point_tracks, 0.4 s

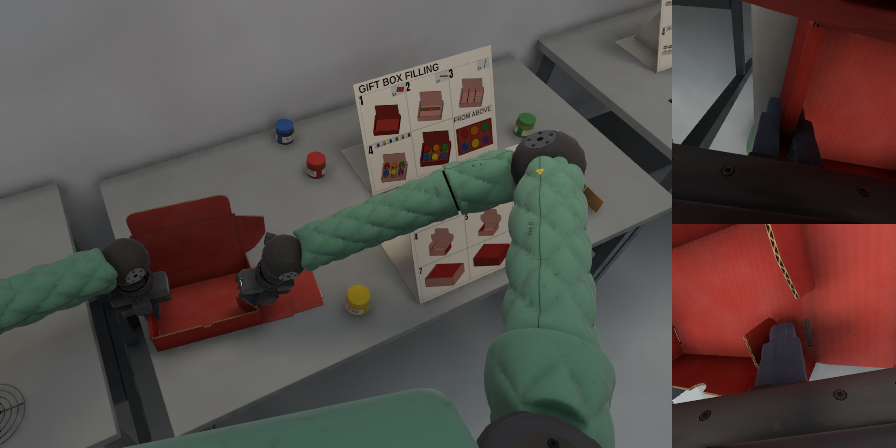R -191 170 1165, -44 51 74, 85 -3 52, 0. L -402 196 1140, -3 61 79, 95 -22 21, 9. Base. Camera 1076, 4 -61 -80
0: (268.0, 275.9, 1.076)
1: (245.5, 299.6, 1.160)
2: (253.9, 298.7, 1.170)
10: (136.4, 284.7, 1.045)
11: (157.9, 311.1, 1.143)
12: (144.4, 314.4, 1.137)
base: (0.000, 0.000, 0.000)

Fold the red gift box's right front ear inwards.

0: (272.4, 275.3, 1.077)
1: (249.6, 298.9, 1.161)
2: (257.9, 298.0, 1.171)
10: (136.9, 286.2, 1.049)
11: (157.5, 312.8, 1.147)
12: (145.7, 315.7, 1.141)
